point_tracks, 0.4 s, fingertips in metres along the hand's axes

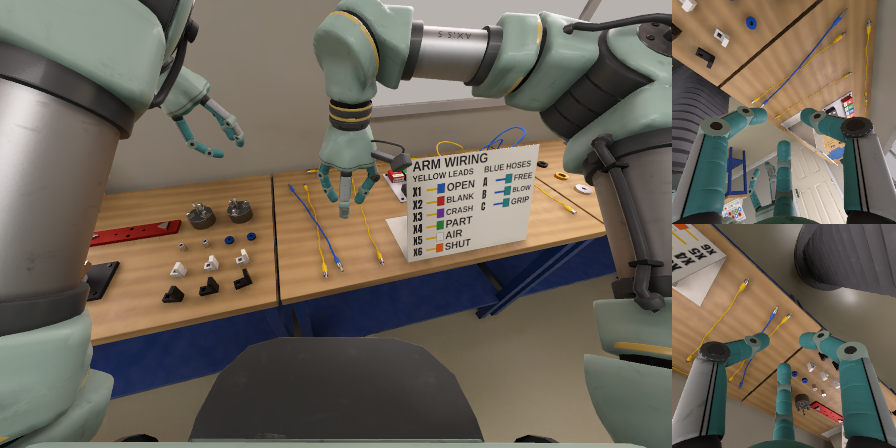R 19 -44 434, 0 70 72, -91 29 -29, 40, tips 0 -28 147, 25 14 146, -24 14 146. L -235 -179 490, 39 53 75, -16 -77 62, 44, tips 0 30 146, 26 -15 147, -27 -15 147. Base. Head 0 46. Camera 577, 0 -69 -72
0: (347.9, 140.9, 0.348)
1: (358.7, 196.4, 0.443)
2: (330.9, 204.4, 0.426)
3 thumb: (0.000, -0.028, 0.147)
4 index: (0.025, 0.014, 0.146)
5 middle: (-0.024, 0.014, 0.146)
10: (177.0, 87.0, 0.400)
11: (229.5, 133.5, 0.510)
12: (225.3, 149.4, 0.470)
13 thumb: (0.000, 0.030, 0.146)
14 index: (0.026, -0.015, 0.147)
15 middle: (-0.027, -0.015, 0.147)
base: (0.000, 0.000, 0.000)
head: (0.001, 0.800)

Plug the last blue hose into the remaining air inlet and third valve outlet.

0: (340.5, 189.7, 0.447)
1: (350.7, 226.6, 0.542)
2: (327.8, 233.9, 0.525)
3 thumb: (0.000, -0.027, 0.147)
10: (174.8, 87.2, 0.398)
11: (228.0, 133.8, 0.508)
12: (223.7, 149.9, 0.468)
15 middle: (-0.027, -0.015, 0.146)
